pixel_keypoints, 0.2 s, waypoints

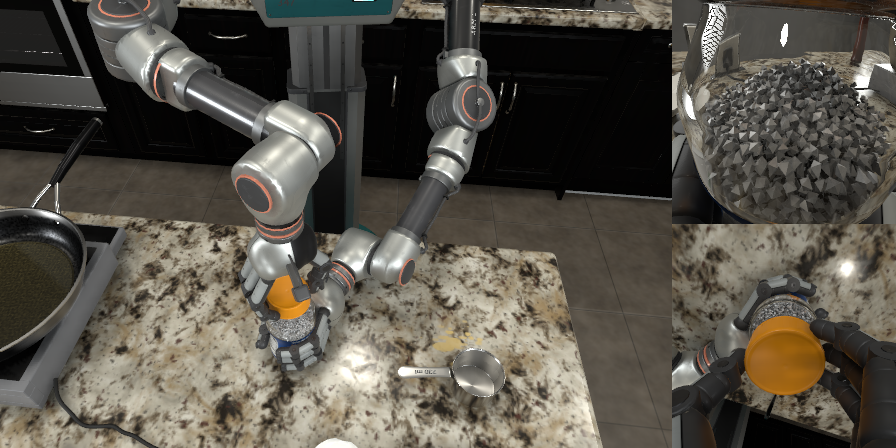R -71 103 719, 0 68 74, -91 30 -28, 59, tips 0 -38 144, 23 30 146, 0 38 147, -23 31 146. L -94 202 776, -59 65 -48, -81 -43 40, 25, tips 0 28 143, 23 -16 144, 0 -14 144, -23 -19 144. Base. Camera 757, 0 -68 -73

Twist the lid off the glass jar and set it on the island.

R444522499471587499432614499t500532490i500484496m500475495r500483496 L487606500435679497448694504t500473490i500505499m500514496r500511497 B500500500
